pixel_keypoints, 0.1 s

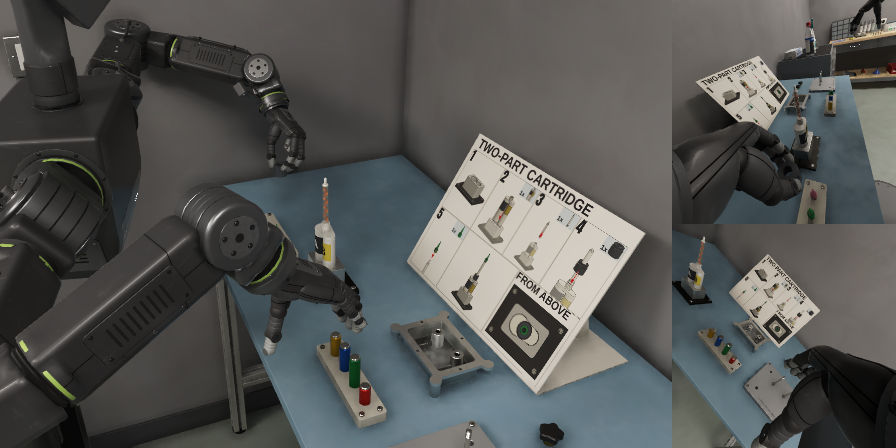R -31 122 765, 0 87 50, 85 -27 46, 81, tips 13 -10 103, 18 89 104, 3 90 105, -11 90 102, -24 88 86. L -113 -121 1371, -22 97 9, -88 -24 40, 19, tips 13 -22 104, 19 -52 105, 5 -55 105, -8 -36 47, -18 -35 43. Camera 772, 0 -87 -50

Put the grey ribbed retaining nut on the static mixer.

R469525500t500500500 L463308470445396468455400472t501482495i500508497m500510496r500500500l500500500
